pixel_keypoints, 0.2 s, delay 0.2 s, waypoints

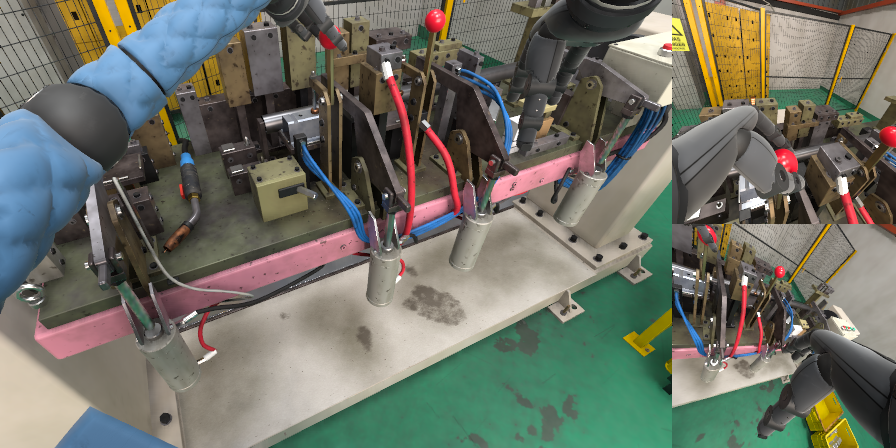R 221 -129 415, 0 72 69, 34 -65 68, 96, tips 17 -13 122, 29 106 123, 6 107 125, -18 107 121. L -10 -346 658, 60 30 74, 41 68 -61, 25, tips 19 -8 123, 24 -48 123, 6 -50 122, -13 -40 60. Camera 554, 0 -72 -69

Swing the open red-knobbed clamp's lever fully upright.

R732155504687369503685304503 L443148509491226517485217503t501477497i500509496m500506496r500500500
